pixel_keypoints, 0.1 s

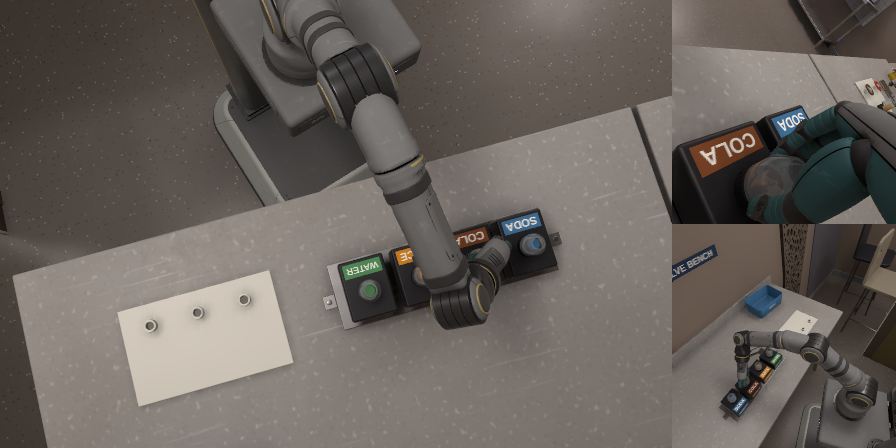R 239 56 1005, 0 14 99, 78 -62 9, 30, tips 13 16 105, 18 58 105, 3 59 106. Base. Camera 1094, 0 -14 -99

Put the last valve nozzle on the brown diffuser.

R662538502633556503651542500t501518496i499489497m500493498 B500500500
